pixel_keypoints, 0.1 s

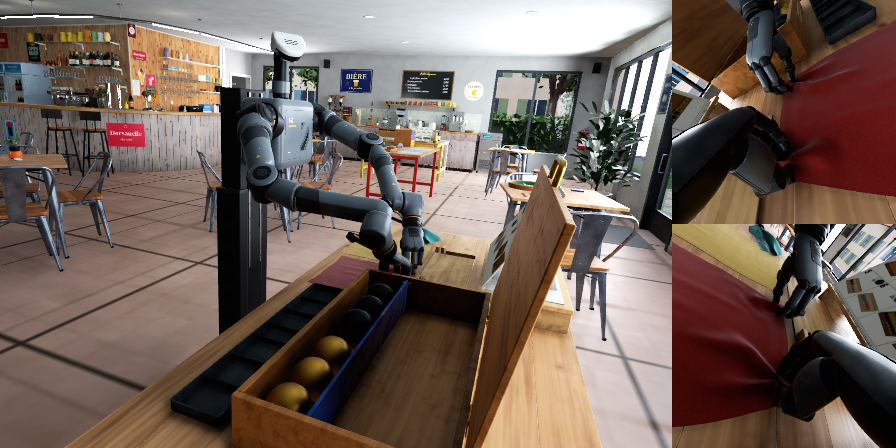R 155 185 1200, -5 96 26, 74 -14 66, 15, tips 18 36 120, 25 68 123, 6 66 122, -13 40 65. L 226 144 1363, -6 97 25, -3 -26 97, 18, tips 17 -34 121, 26 -69 124, 6 -67 122, -13 -40 64. Base. Camera 495, 6 -96 -26

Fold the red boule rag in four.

R558538501551599505556596497t502522491i499485496m500488496r500500497 L573514499569565494570570506t503476490i499517496m500513496r500500497 B500500500
